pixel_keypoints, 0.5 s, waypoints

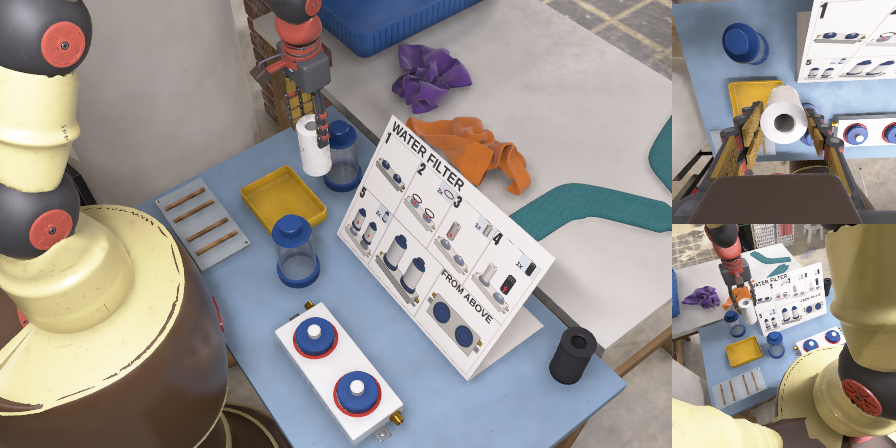R -44 -178 1211, 7 61 79, 56 63 -53, 55. Camera 1134, -6 -61 -79

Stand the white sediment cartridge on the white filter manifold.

R461416391459470399480506400
